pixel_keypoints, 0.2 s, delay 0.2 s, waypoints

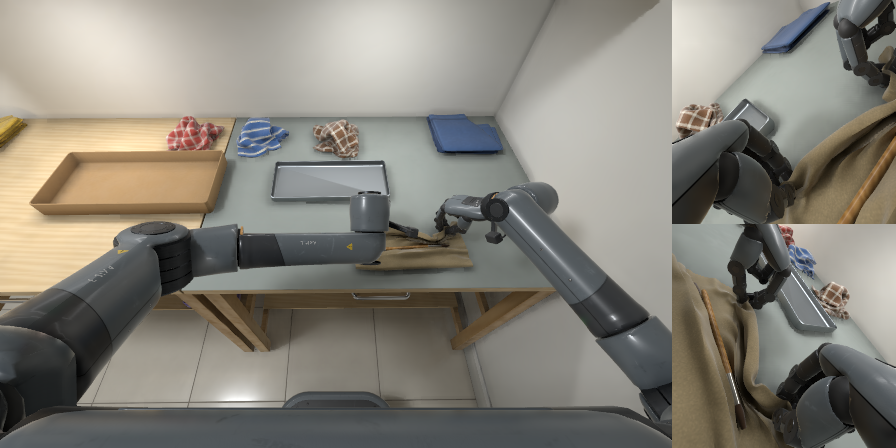R 290 16 743, 0 58 81, -67 -60 44, 0, tips 18 44 120, 24 58 123, 6 55 122, -13 40 62. L 106 11 746, 0 58 81, -26 79 -56, 0, tips 18 -45 120, 25 -59 124, 6 -55 121, -13 -40 62. Base. Head 0 54. Camera 629, 0 -58 -81

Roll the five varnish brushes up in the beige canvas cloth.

R626464501t504525487i499485494m500489495r500500497 L545461500538510500540501500t503476487i499516494m500510495r500500497 B500500500
